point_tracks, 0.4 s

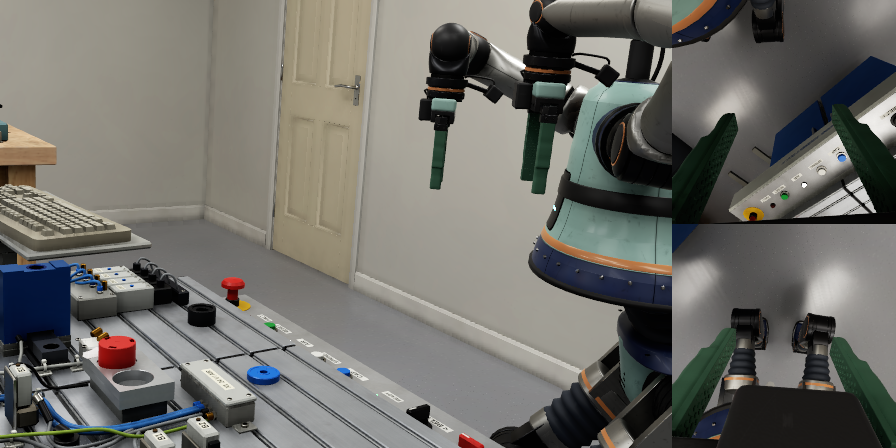R 175 -79 1355, -8 97 21, 17 -19 97, 80. L 281 -65 1116, -7 96 26, -6 26 -96, 80. Camera 390, 7 -97 -21
0: (443.1, 107.7, 1.330)
1: (434.5, 181.5, 1.307)
2: (437.1, 173.5, 1.403)
10: (543.6, 92.9, 1.085)
11: (538.6, 185.0, 1.068)
12: (526.0, 170.8, 1.164)

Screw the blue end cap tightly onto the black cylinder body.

0: (443.0, 107.8, 1.329)
1: (434.5, 181.7, 1.306)
2: (437.1, 173.6, 1.403)
10: (501.9, 112.6, 1.012)
11: (504.8, 212.7, 1.024)
12: (466.7, 182.3, 1.106)
